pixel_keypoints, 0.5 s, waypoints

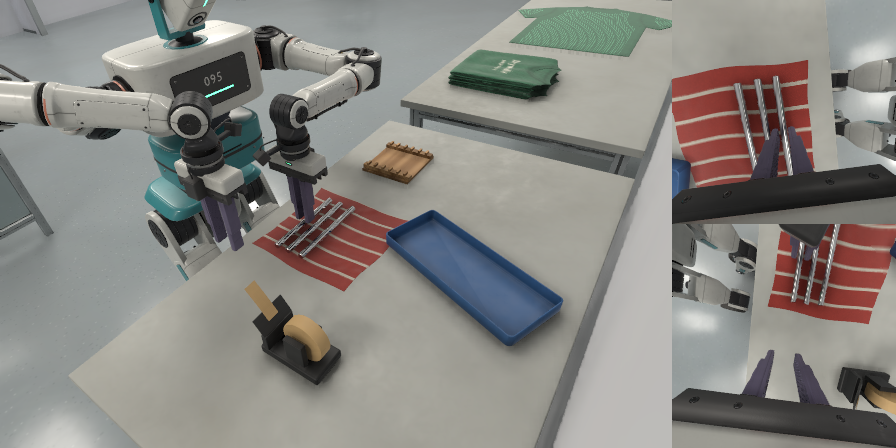R -209 28 864, 8 78 63, 80 33 -50, 36. L -73 -22 1038, 8 77 63, -80 -33 50, 17. Base. Camera 659, -8 -77 -63

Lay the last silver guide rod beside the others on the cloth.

L464416487461475495481487483 B500500500
